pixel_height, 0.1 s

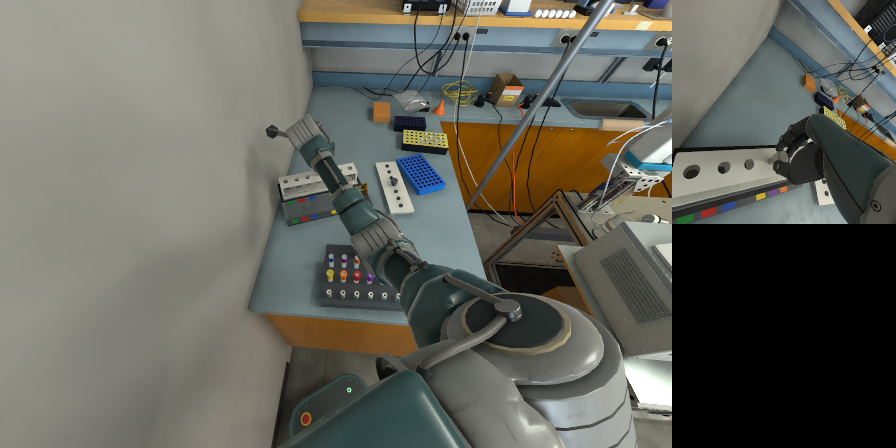R -63 537 633, -1 100 4, 28 -4 96, 11, tips 14 35 125, 23 61 124, 3 60 123, -10 40 66, -22 39 60. Base. Head -29 54. Camera 743, 0 81 59, 100 0 0

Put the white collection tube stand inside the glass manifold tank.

R316166200500500500489t501517494i498493498m501492496r500500499l500500500 B500500500
